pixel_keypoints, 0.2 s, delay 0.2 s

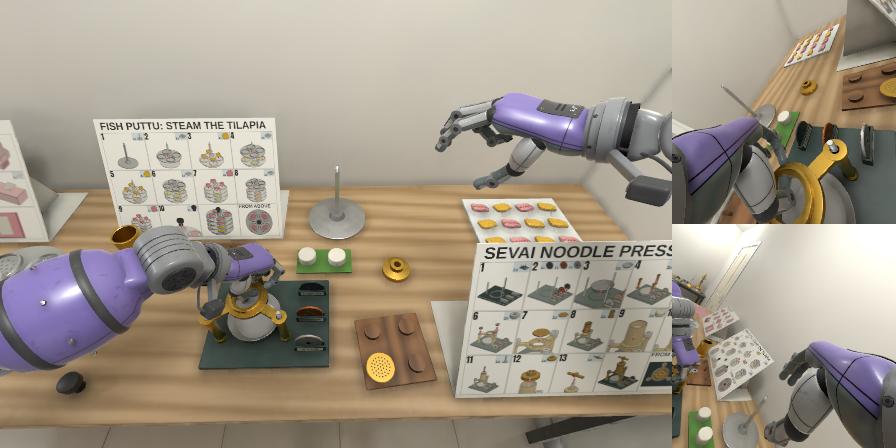R 183 -88 427, -38 34 86, -66 -75 0, 60, tips 15 10 124, 24 85 125, 7 85 125, -10 40 66. L -147 129 588, -4 67 74, -66 54 -52, 5, tips 17 -32 107, 22 -59 109, 6 -45 63, -10 -43 56. Base. Head 0 48. Camera 621, 0 -67 -74

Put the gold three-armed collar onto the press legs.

R710320500644435500609377500i500500500r500500500 L414542500418605497430589503t500505500i496495500m500500500r500500500 B500500500 E500500
